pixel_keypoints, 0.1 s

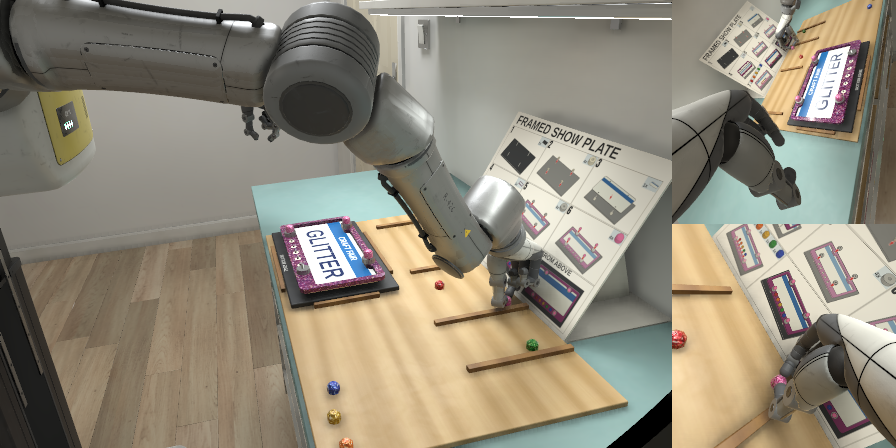R 291 128 885, 7 92 39, 69 -33 65, 2, tips 17 36 122, 19 63 124, 7 47 73, -11 45 64. L -175 -204 1254, 6 92 39, -84 -16 52, 18, tips 16 -27 122, 17 -75 124, 7 -47 80, -11 -43 72. Base. Camera 500, -7 -92 -39

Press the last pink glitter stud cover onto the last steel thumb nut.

R665512514659610515664603511t501506499i501494498m500501498r500501499 L421297500422372499432374502t500500500i499500500m500500501r500500500 B500500500
